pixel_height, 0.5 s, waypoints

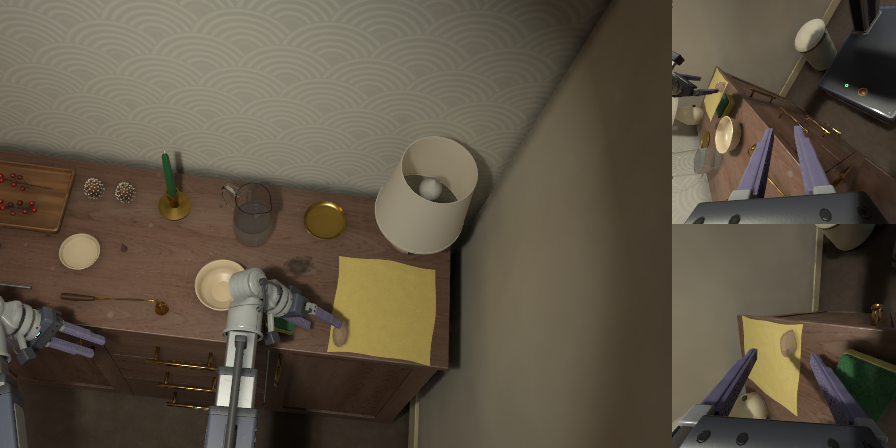R 131 1513 506, 67 74 -6, -73 67 17, 77. L -344 1500 436, 72 69 -6, -61 59 -52, 29. Camera 1599, 10 89 44, 99 -11 0

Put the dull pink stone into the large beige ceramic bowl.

R329326066501498516494 L092345099
